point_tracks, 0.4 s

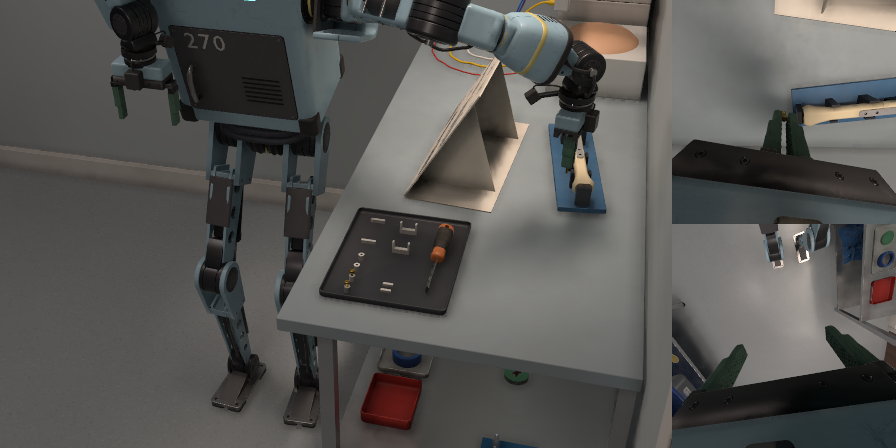R -387 -225 1903, 2 83 55, 96 14 -26, 110. L 465 -129 1840, 2 83 56, 46 -51 73, 8. Base. Camera 1060, -2 -83 -55
0: (139.7, 60.5, 1.837)
1: (119.8, 110.9, 1.920)
2: (176.5, 117.9, 1.887)
10: (574.6, 104.8, 1.773)
11: (569.3, 155.6, 1.850)
12: (565.4, 161.9, 1.830)
base: (0.000, 0.000, 0.000)

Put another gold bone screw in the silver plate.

0: (139.7, 60.1, 1.837)
1: (119.8, 110.6, 1.920)
2: (176.5, 117.7, 1.886)
10: (587.2, 87.2, 1.863)
11: (579.0, 137.1, 1.938)
12: (581.0, 141.7, 1.921)
